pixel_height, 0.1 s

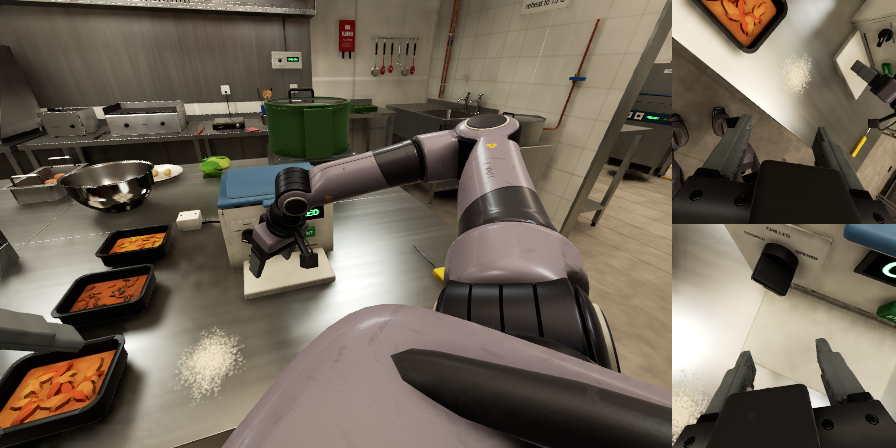R -137 359 471, -35 89 30, 65 -1 76, 68. L -262 227 135, 17 84 52, 55 -52 66, 69. Camera 430, 0 50 87, 100 0 0

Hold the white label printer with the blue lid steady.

R269262062 L023379201502500500497
